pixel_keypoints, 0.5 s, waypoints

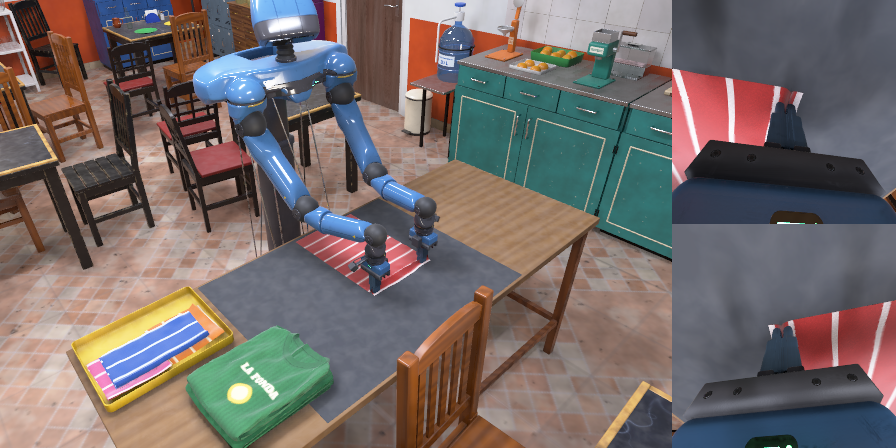R 135 222 1754, 3 83 56, -65 -41 64, 3. L 318 128 1880, 4 83 56, 65 40 -64, 2. Base. Camera 1981, -3 -83 -56

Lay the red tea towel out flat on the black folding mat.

R538554500542598498534590503 L586511501587555499580548504 B500500500
